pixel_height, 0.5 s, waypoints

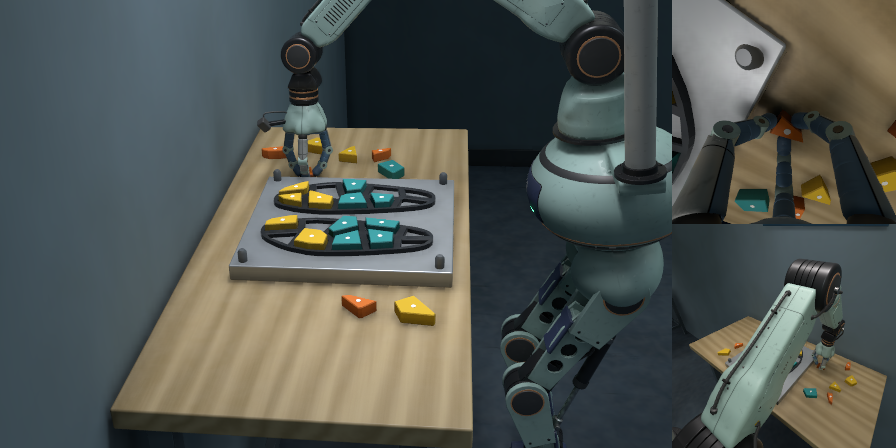R -90 761 1661, -1 100 -8, 10 8 99, 21, tips 0 -18 147, 16 9 147, -17 10 147. Base. Camera 784, -2 47 88, 100 4 0

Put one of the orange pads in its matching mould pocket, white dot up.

R308165037500490500497t500527482i465480470m536480471 B500500500
